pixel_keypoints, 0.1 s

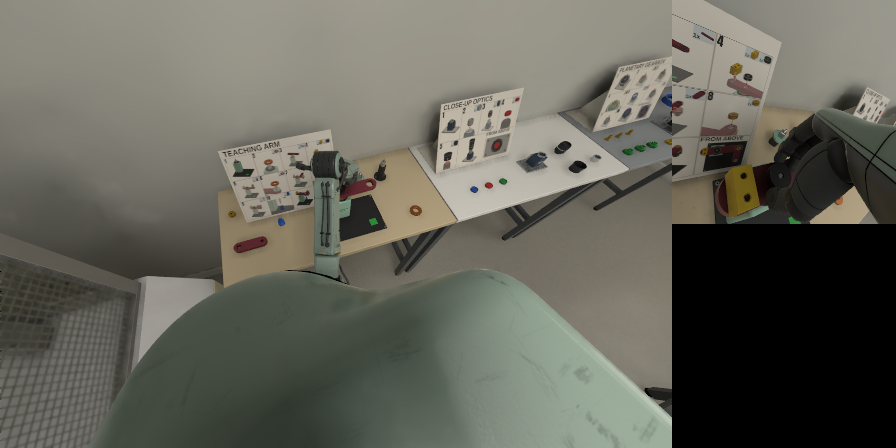R 18 -136 832, 1 51 86, 45 -77 45, 33, tips 20 29 149, 31 82 151, 8 82 150, -13 50 70. Base. Head -34 60. Camera 830, 0 -50 -87

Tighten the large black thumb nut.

R504408499503455495505434505t500499500i500501500m500502500r500500500 B500500500 E501500
